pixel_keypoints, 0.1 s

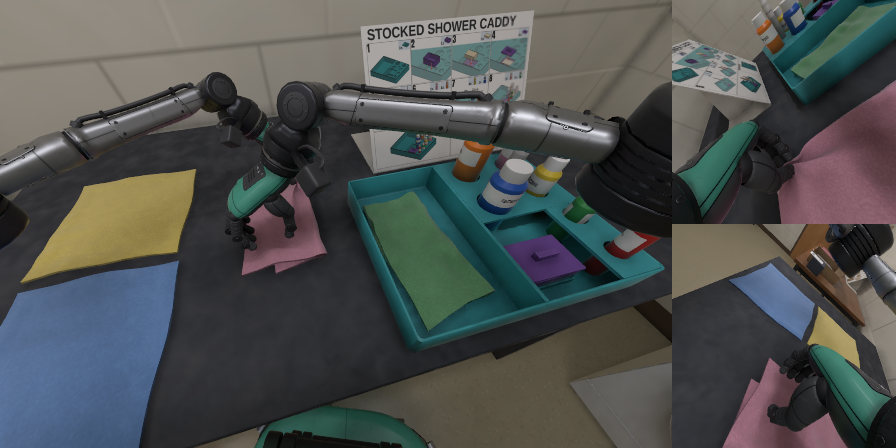R -113 22 415, 8 63 77, -96 25 -10, 49, tips 15 15 124, 21 79 125, 4 79 125, -13 80 122, -28 82 109. L -91 -103 560, 3 64 77, -97 21 -14, 3, tips 16 -39 124, 22 -57 125, 4 -57 126, -12 -51 122, -28 -53 109. Base. Head 6 37. Camera 388, -2 -64 -77

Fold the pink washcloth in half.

R390450500439519500402534503t500499501i500500499m500500500r500500500l500500500 L450359500456433501463431499t501486495i499509497m501505497r500500500 B500500500 E500500
